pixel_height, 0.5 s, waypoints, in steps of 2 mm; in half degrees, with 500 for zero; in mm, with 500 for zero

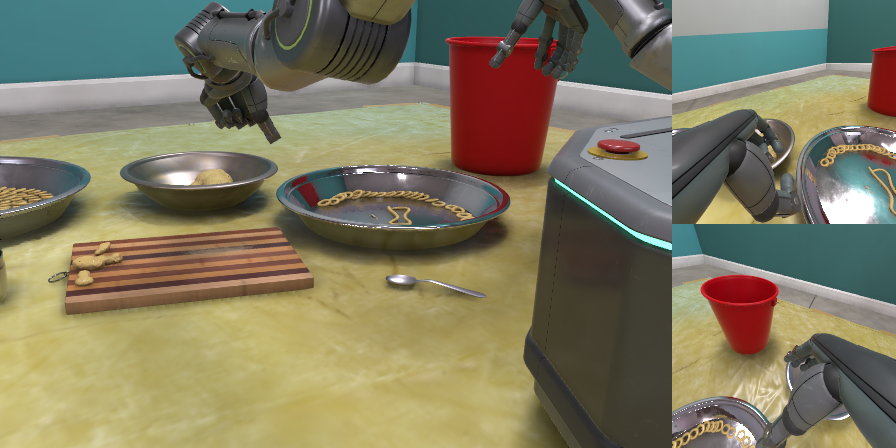R 322 106 1236, -33 91 25, 76 10 65, 114, tips 18 -13 147, 25 124 148, 5 125 149, -15 125 145, -33 123 122. L -108 218 1135, 38 86 33, 38 18 -91, 21, tips 20 -29 128, 20 -83 130, 8 -51 88, -12 -48 78, -25 -47 71. Camera 386, 0 31 95, 100 -1 0

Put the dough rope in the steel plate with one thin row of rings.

done
